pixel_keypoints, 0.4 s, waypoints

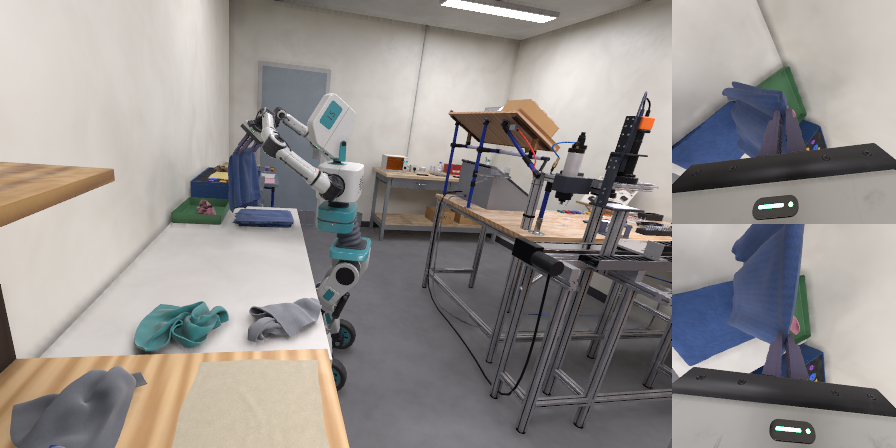R -484 -441 1989, -63 75 20, -76 -65 2, 8. L -518 -385 1791, -68 62 39, -70 -71 -8, 8. Base. Camera 1455, 9 -95 -29

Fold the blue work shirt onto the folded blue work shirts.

R422363513410386513409384512 L413366516398388513400390513 B500500500
